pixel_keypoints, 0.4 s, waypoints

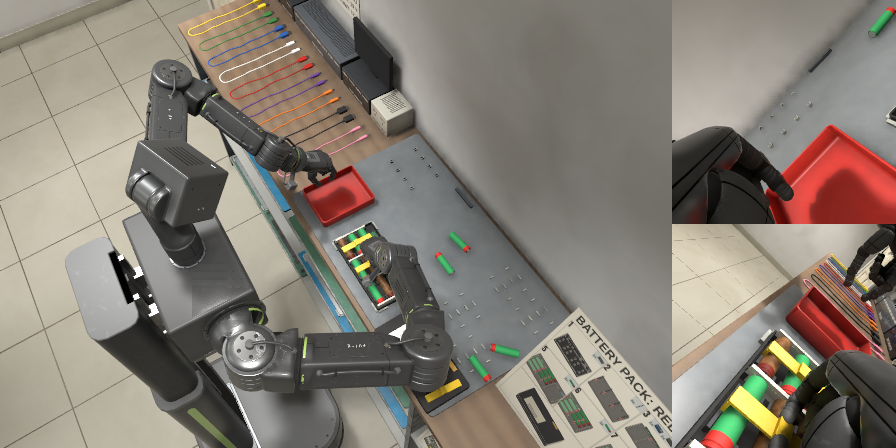R 89 99 1508, 5 49 87, -50 -74 45, 4, tips 14 27 89, 15 50 92, 6 36 56, -8 34 51, -18 33 46. L -29 -115 1563, 16 48 86, -91 41 -6, 12, tips 13 -22 105, 13 -57 106, 6 -37 62, -8 -34 55, -18 -33 50. Base. Camera 1370, -7 -52 -85

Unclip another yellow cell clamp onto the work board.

R533517487535554489532547487t502511495i503487491m500501496r500501497l500501498 L479394500481438500494429500t500500500i501500500r500499500l500500500 B500500500
